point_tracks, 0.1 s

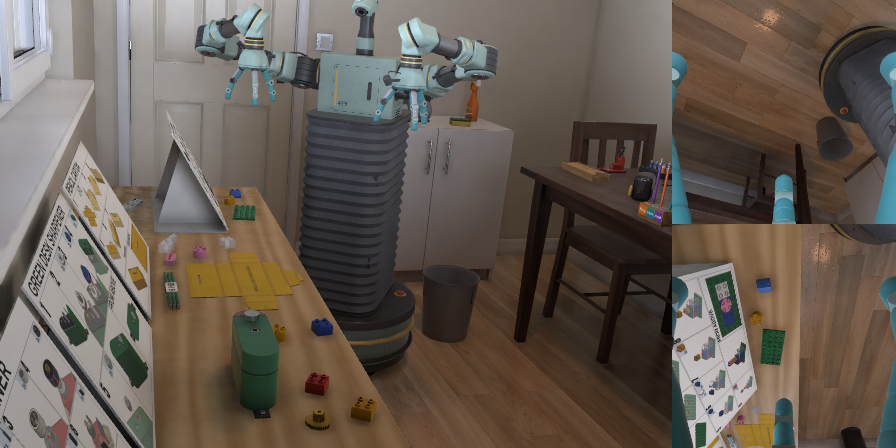R -262 -393 2242, -7 95 29, 95 15 -27, 142, tips 0 -82 147, 71 41 147, -71 41 147. L 196 -292 2034, -7 95 29, -95 -15 27, 142, tips 0 82 147, 71 -41 147, -71 -41 147. Base. Camera 598, 7 -95 -29
0: (252.7, 57.8, 2.207)
1: (227.5, 94.3, 2.264)
2: (275.3, 99.8, 2.221)
3: (0.000, -0.082, 0.147)
4: (0.071, 0.041, 0.147)
5: (-0.071, 0.041, 0.147)
10: (408.6, 77.1, 1.999)
11: (376.5, 116.7, 2.055)
12: (432.4, 123.3, 2.012)
13: (0.000, 0.082, 0.147)
14: (0.071, -0.041, 0.147)
15: (-0.071, -0.041, 0.147)
base: (0.000, 0.000, 0.000)

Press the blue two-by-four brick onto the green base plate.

0: (252.5, 57.9, 2.207)
1: (227.3, 94.4, 2.263)
2: (275.1, 100.0, 2.220)
10: (408.3, 77.2, 1.999)
11: (376.3, 116.8, 2.055)
12: (432.2, 123.5, 2.012)
base: (-0.001, -0.057, 0.086)
